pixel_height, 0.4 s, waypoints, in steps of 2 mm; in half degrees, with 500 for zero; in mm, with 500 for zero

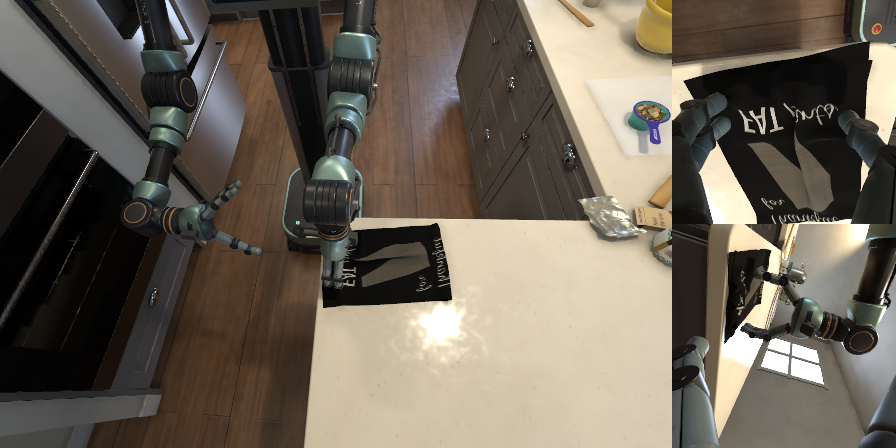R -235 556 300, 99 8 -10, 11 -94 33, 126, tips 0 -78 144, 12 104 128, -12 103 128. L -45 629 250, 0 100 0, 22 0 98, 99, tips 0 59 146, 12 -58 147, -12 -57 147. Camera 1586, -8 88 47, 100 9 0

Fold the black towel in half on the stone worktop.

R249226515t500500501i500500500m500500500 L340258471500500500501t500500500i500500500m500500500
